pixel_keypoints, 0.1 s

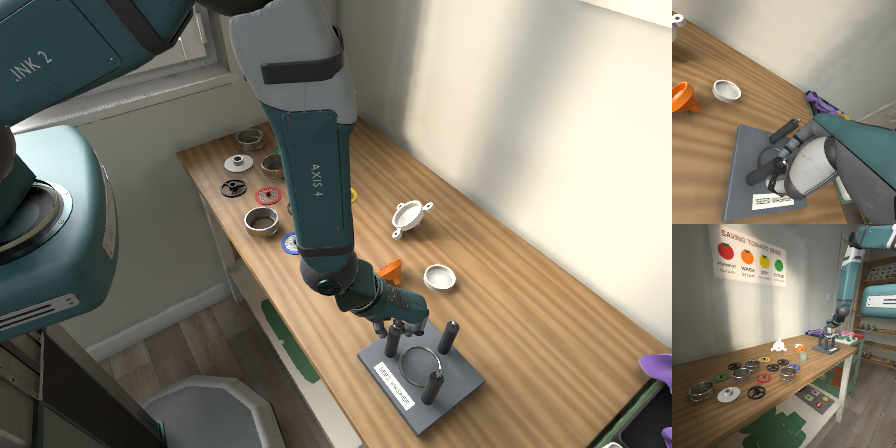R 103 183 674, 0 69 72, 100 -2 2, 16, tips 15 25 124, 15 68 125, 6 44 74. Camera 718, 0 -69 -72

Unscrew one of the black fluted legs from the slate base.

R568599500551659500567658500t500506500i500496500m500500500
